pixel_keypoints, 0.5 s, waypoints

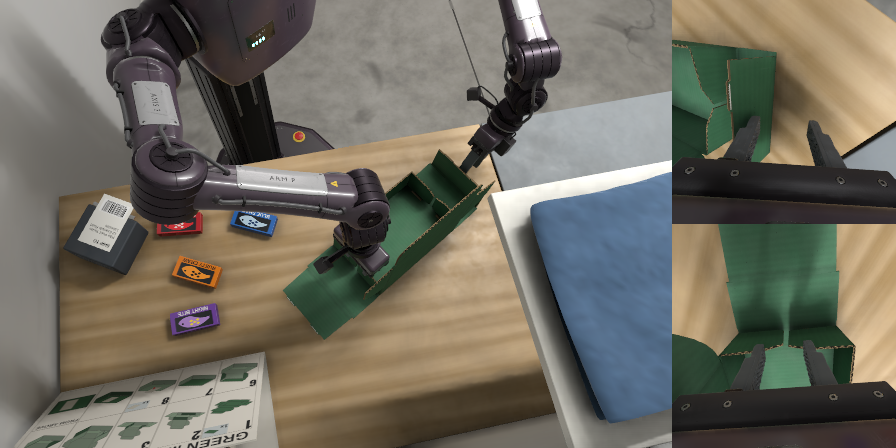R 48 77 1006, 1 35 94, -65 -71 27, 43. L 306 -133 1103, -32 60 73, 67 -40 63, 54. Base. Camera 1054, 1 -33 -94

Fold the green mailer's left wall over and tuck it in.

R524530509533575507511539509 L637366442623418450604440448 B500500500
